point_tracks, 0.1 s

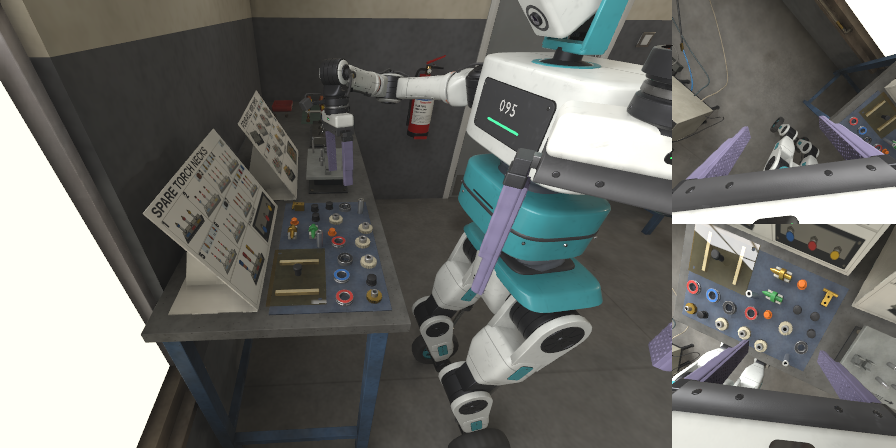R 11 -145 866, 6 88 47, -31 -43 85, 128. L 204 76 269, -1 81 59, -84 -33 44, 128. Base. Camera 542, 1 -81 -59
0: (336.7, 129.3, 0.809)
1: (347.8, 180.4, 0.803)
2: (331.3, 165.2, 0.928)
10: (645.6, 191.3, 0.199)
11: (476.9, 275.2, 0.302)
12: (673.8, 351.4, 0.237)
base: (0.000, 0.000, 0.000)

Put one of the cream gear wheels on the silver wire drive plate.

0: (335.6, 131.6, 0.791)
1: (343.0, 184.9, 0.792)
2: (331.5, 165.3, 0.916)
10: (645.4, 191.9, 0.199)
11: (476.9, 275.4, 0.302)
12: (673.6, 351.8, 0.237)
